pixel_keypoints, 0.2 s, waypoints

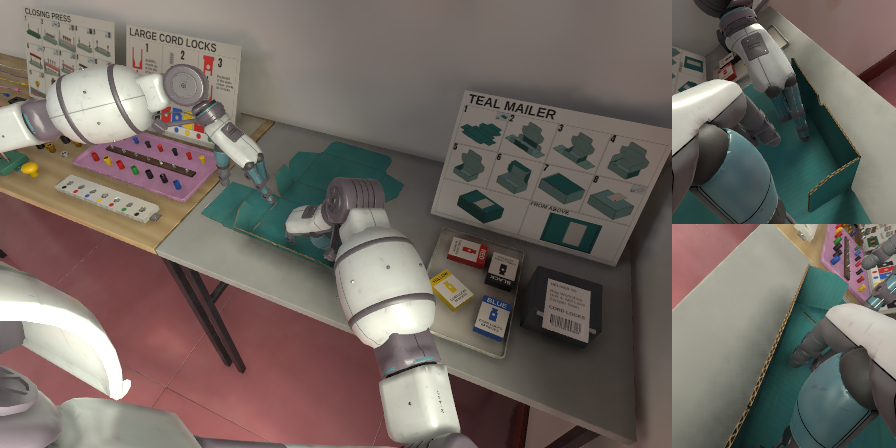R -51 58 928, 12 55 83, -88 -33 35, 77, tips 22 -8 153, 21 124 154, 8 54 93. L -205 -83 930, 3 67 74, -88 -33 33, 77, tips 22 10 153, 22 -120 156, 8 -55 93. Base. Camera 1548, -3 -67 -74

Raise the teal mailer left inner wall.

R467496509495548506462530506t500500500i504497501m500500500 L400383501394435503430456500t500503499i500491497m500501500 B500499500
